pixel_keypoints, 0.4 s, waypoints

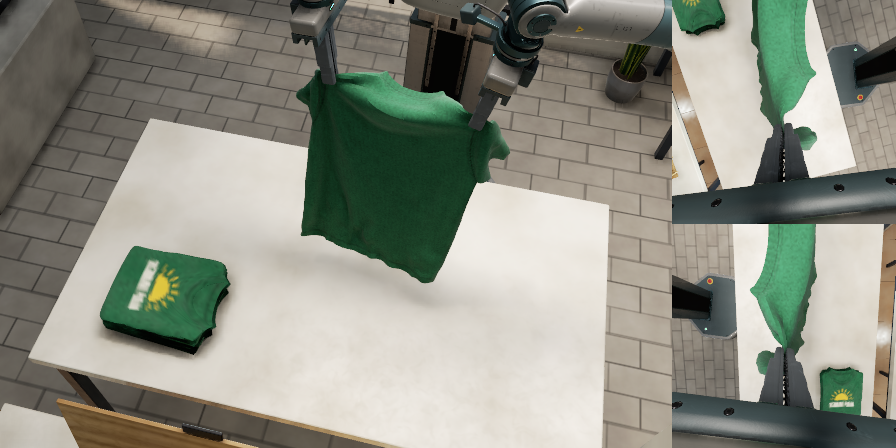R -11 -271 1273, 12 60 79, -38 77 -52, 3. L 247 -181 1214, -15 50 86, 37 -78 51, 3. Base. Camera 1405, 0 -55 -84

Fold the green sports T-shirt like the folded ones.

R464145396477229403474239405 L670232394644307403641319404
